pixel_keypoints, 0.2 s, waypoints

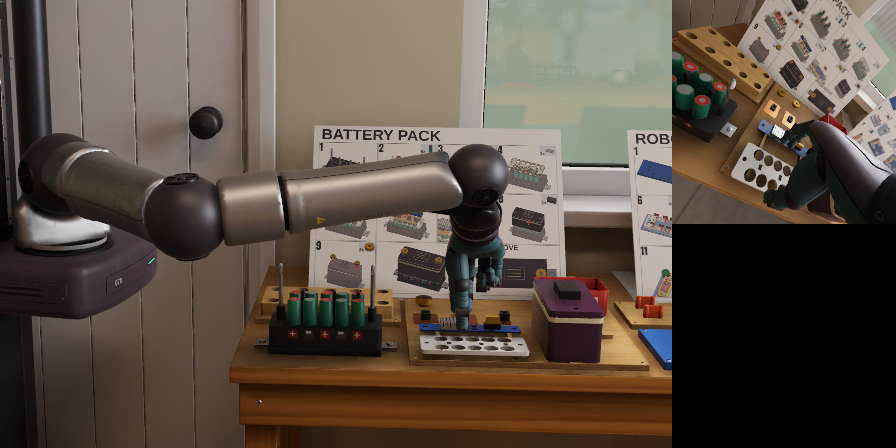R 171 120 1382, 2 98 20, 11 -21 97, 72, tips 15 3 124, 23 90 126, 6 90 125, -10 41 66, -21 39 60. Base. Camera 475, 1 -98 -22

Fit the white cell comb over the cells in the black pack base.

R639511496638654499633625496t500500500i500500500m500500500r500500499l500500500 B500500500
